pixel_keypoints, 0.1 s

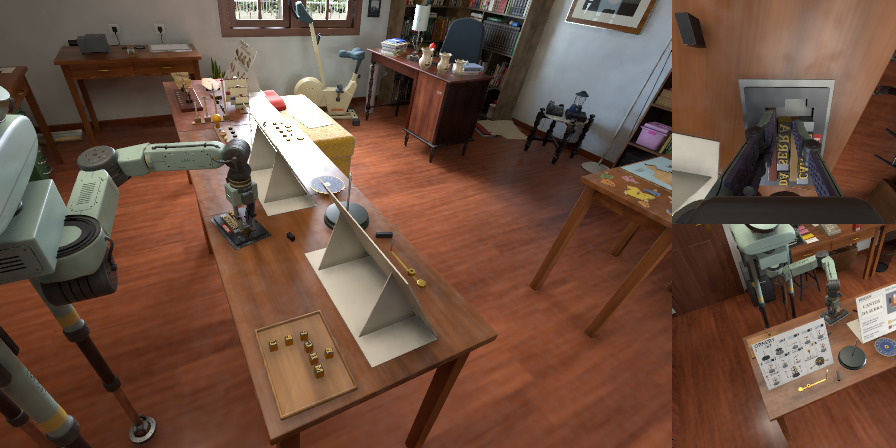R -295 -4 1137, -6 79 61, -77 35 -53, 23. Base. Camera 746, 6 -80 -60

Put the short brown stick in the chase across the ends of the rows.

R405449499414493497404499501 B500500500
